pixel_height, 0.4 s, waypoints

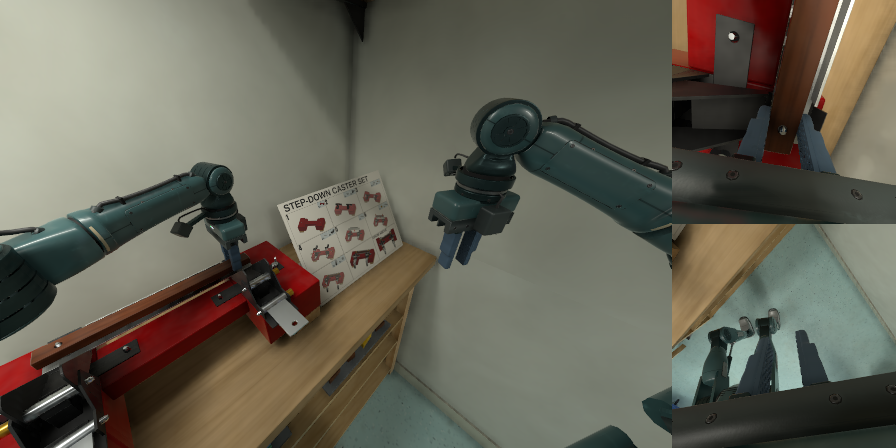R 203 248 299, -1 100 1, 96 0 27, 26. L -253 362 424, -3 100 -3, -72 0 69, 29. Base. Head -15 31. Camera 518, 0 52 86, 100 0 0

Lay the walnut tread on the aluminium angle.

R453257270 L233263148499500500472 B500500500
